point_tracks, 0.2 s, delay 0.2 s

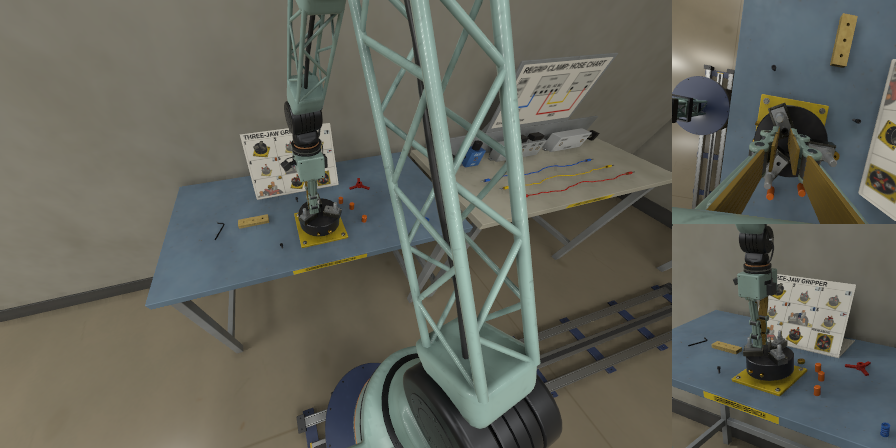R -89 -70 865, 0 67 74, -31 -71 64, 19. Camera 745, 0 -67 -74
0: (309.2, 179.7, 0.775)
1: (313.1, 208.3, 0.852)
2: (310.6, 201.7, 0.877)

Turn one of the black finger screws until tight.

0: (308.2, 178.6, 0.778)
1: (314.9, 205.9, 0.860)
2: (307.1, 202.0, 0.875)
